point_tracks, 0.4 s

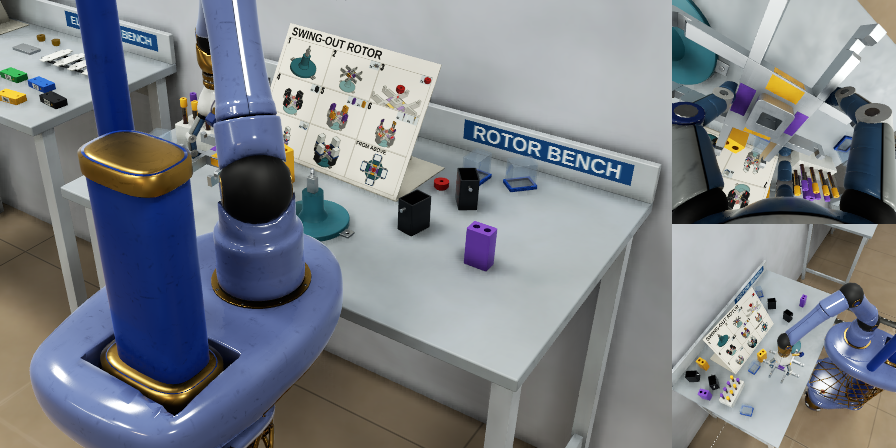R -232 -151 1780, 0 84 55, -84 -30 45, 95, tips 0 -61 147, 45 28 147, -44 27 147. Base. Camera 943, -1 -85 -53
0: (218.4, 96.7, 1.714)
1: (244.6, 157.4, 1.754)
2: (201.2, 142.8, 1.806)
3: (0.000, -0.061, 0.147)
4: (0.045, 0.028, 0.147)
5: (-0.044, 0.027, 0.147)
base: (0.000, 0.000, 0.000)

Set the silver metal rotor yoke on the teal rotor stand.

0: (233.9, 86.2, 1.684)
1: (257.2, 147.6, 1.724)
2: (219.1, 134.9, 1.772)
3: (0.000, -0.034, 0.144)
4: (0.017, 0.005, 0.140)
5: (-0.018, 0.009, 0.141)
base: (0.000, 0.000, 0.001)
